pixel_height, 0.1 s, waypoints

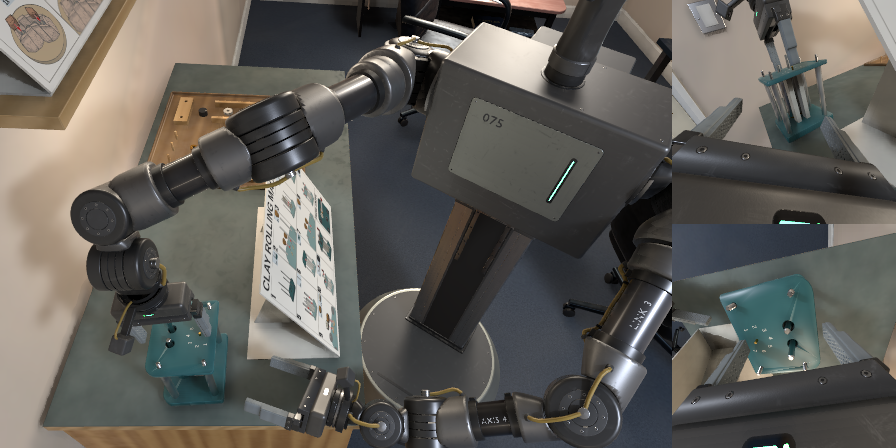R -231 751 363, 12 99 1, -99 12 -9, 103. L -68 799 297, -95 0 30, 26 50 83, 110. Base. Camera 920, 5 77 64, 100 -7 0

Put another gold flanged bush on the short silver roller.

R171317199500500500503 L265382121 B500500500
